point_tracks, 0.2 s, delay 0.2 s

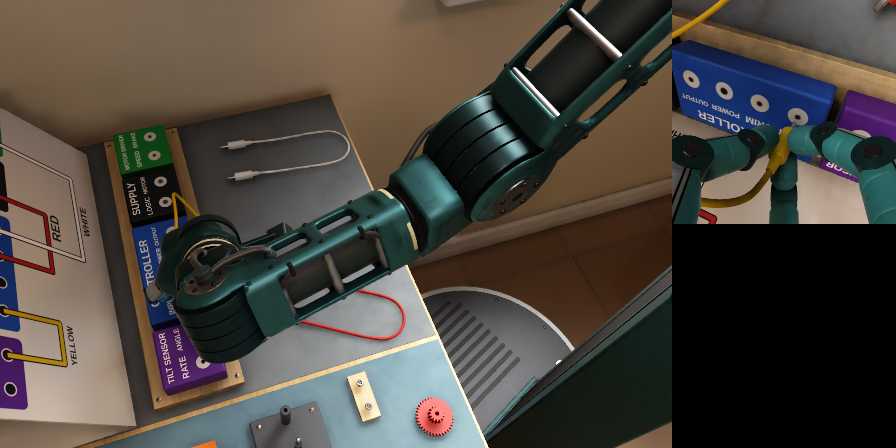R -182 75 735, -39 29 87, -5 94 -34, 7, tips 0 -13 152, 10 6 151, -9 5 151. Base. Camera 757, 6 -52 -85
0: (204.5, 262.2, 0.631)
1: (185.3, 274.8, 0.740)
2: (182.3, 296.5, 0.731)
3: (0.000, -0.013, 0.152)
4: (0.010, 0.006, 0.151)
5: (-0.009, 0.005, 0.151)
base: (0.000, 0.000, 0.000)

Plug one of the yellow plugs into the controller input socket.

0: (204.5, 263.0, 0.633)
1: (185.1, 278.4, 0.740)
2: (182.9, 294.5, 0.734)
3: (0.000, 0.000, 0.145)
4: (-0.003, -0.002, 0.143)
5: (0.006, -0.004, 0.142)
